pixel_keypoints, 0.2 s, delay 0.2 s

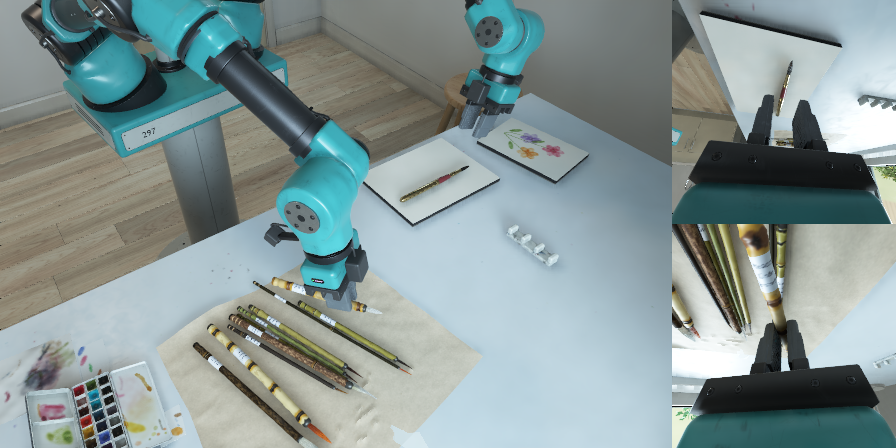R 8 110 774, 17 75 64, 36 -65 67, 12. L 279 -196 1037, -26 81 52, 58 57 -59, 26. Camera 1445, -1 -72 -70

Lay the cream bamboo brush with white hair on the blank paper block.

R519455583530545584531531575 L674247506658341506640326506
